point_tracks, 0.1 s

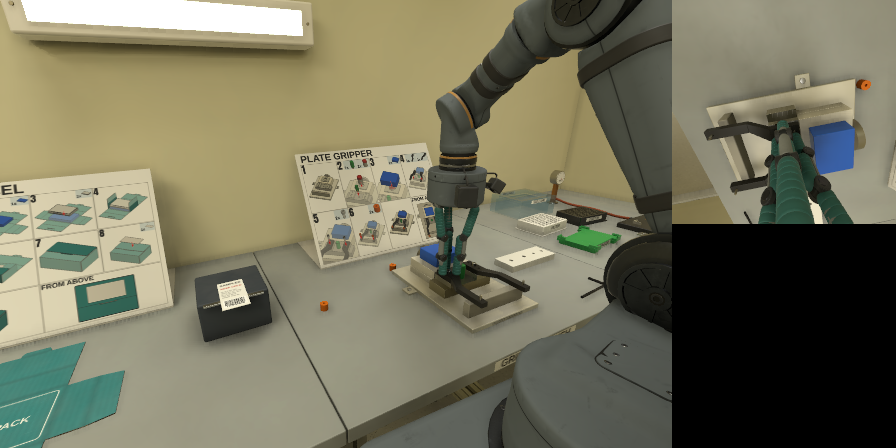R 228 86 645, 4 94 33, -84 -15 53, 15. Base. Camera 1222, -4 -94 -34
0: (452.6, 208.7, 0.605)
1: (456.9, 267.5, 0.636)
2: (438.9, 263.7, 0.655)
base: (0.000, 0.000, 0.000)

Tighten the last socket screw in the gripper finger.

0: (452.6, 209.0, 0.605)
1: (453.2, 266.7, 0.641)
2: (442.6, 265.0, 0.650)
